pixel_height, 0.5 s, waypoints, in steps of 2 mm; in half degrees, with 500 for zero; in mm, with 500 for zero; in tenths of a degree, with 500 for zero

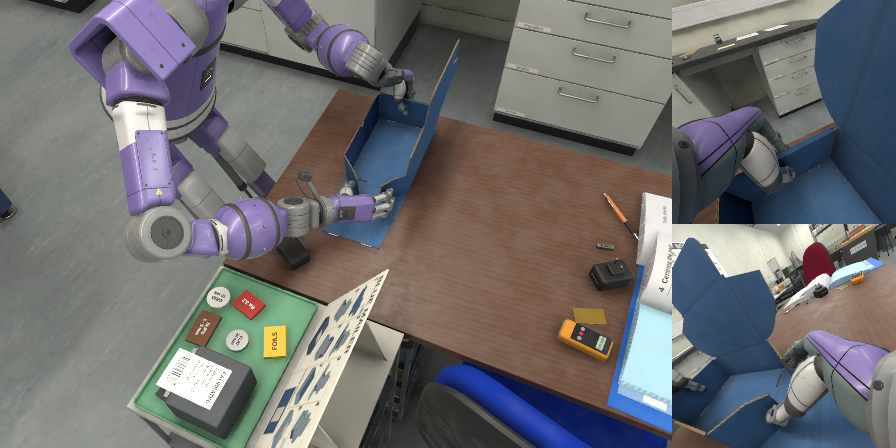R 34 983 830, 32 44 84, 93 1 -36, 76, tips 13 4 125, 21 96 125, 5 94 125, -13 98 122. L 147 980 1100, 28 94 -20, -49 -4 -87, 4, tips 14 -26 122, 21 -46 124, 3 -45 124, -11 -45 120. Base. Camera 1771, -3 80 60, 100 4 0

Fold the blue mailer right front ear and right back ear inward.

R368187394500500500479t501505500i500493501m499495500r500500500 L408107395500500500496t501477492i498513494m503508496r500501499 B500500500
